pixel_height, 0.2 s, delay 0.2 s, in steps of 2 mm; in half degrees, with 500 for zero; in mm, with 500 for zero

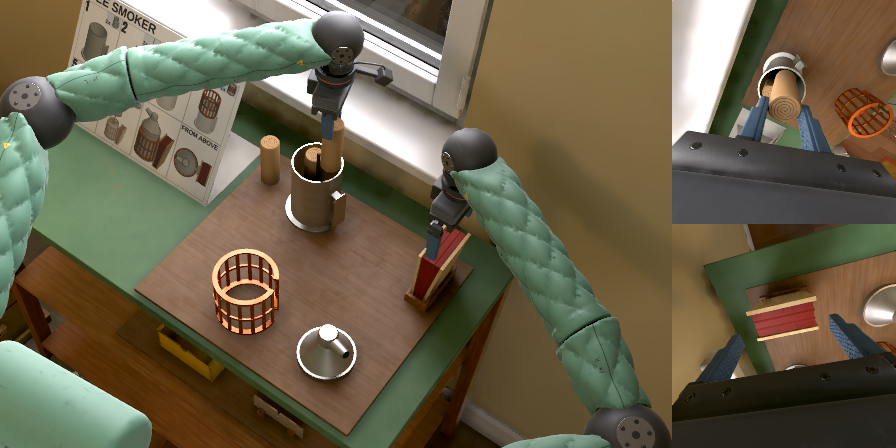R 270 1337 962, 0 100 0, -58 0 -82, 109. L 57 1264 1141, 0 100 0, -30 0 -95, 38. Camera 2320, 4 81 59, 100 -5 0

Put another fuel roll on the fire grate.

R448230492 L329133515500500500494
